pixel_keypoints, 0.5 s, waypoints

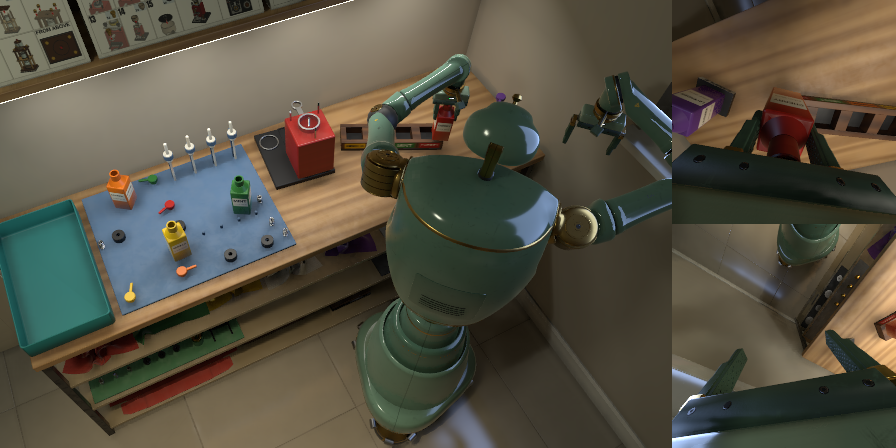R 703 -223 1700, -4 55 83, -95 -29 15, 110. L 364 -360 2028, -4 56 83, -100 -8 0, 56. Base. Camera 2451, 4 -55 -83

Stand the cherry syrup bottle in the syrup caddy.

R766335500772389500725370500 L602286524586326522604325524 B500500500
